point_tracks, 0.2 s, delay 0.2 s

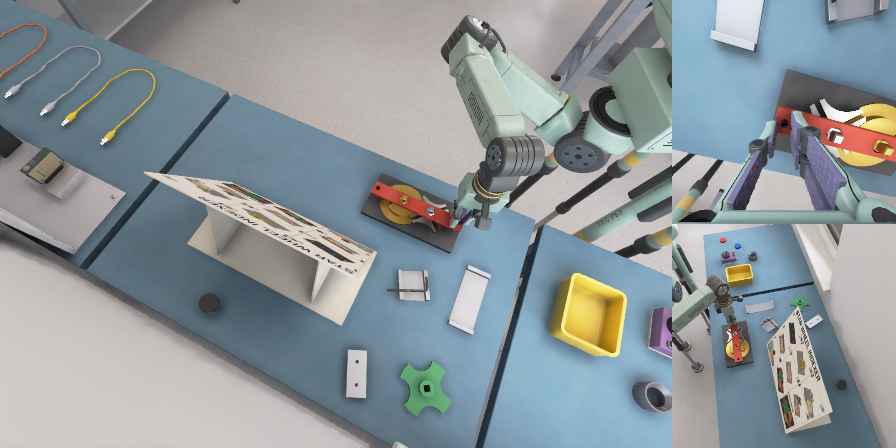R 295 -15 793, -2 40 92, -98 -19 6, 17. Base. Camera 776, 2 -40 -92
0: (481.6, 191.8, 0.683)
1: (468.2, 218.2, 0.792)
2: (452.4, 215.2, 0.794)
base: (0.000, 0.000, 0.000)

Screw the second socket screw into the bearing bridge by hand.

0: (479.6, 192.4, 0.683)
1: (465.0, 213.8, 0.797)
2: (452.3, 220.5, 0.789)
